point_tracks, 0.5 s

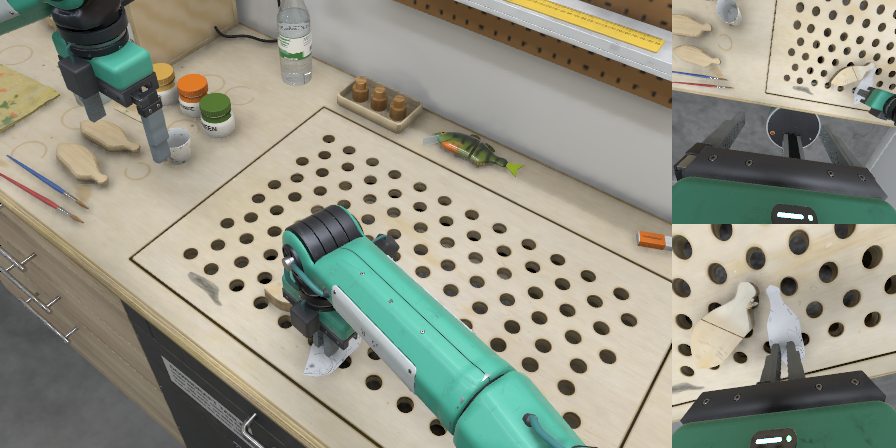R -13 160 850, 0 66 75, 70 54 -47, 10. L -251 -113 755, 0 66 75, 78 47 -41, 110. Camera 899, 0 -66 -75
0: (323.9, 289.8, 0.759)
1: (317.6, 334.2, 0.857)
2: (332.9, 348.0, 0.842)
10: (97.8, 41.0, 0.665)
11: (162.2, 151.5, 0.728)
12: (92.0, 107.6, 0.781)

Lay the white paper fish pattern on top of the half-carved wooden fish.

0: (332.2, 275.5, 0.750)
1: (311.6, 310.4, 0.860)
2: (354.6, 348.5, 0.821)
10: (97.3, 41.0, 0.664)
11: (161.9, 151.5, 0.728)
12: (91.6, 107.6, 0.781)
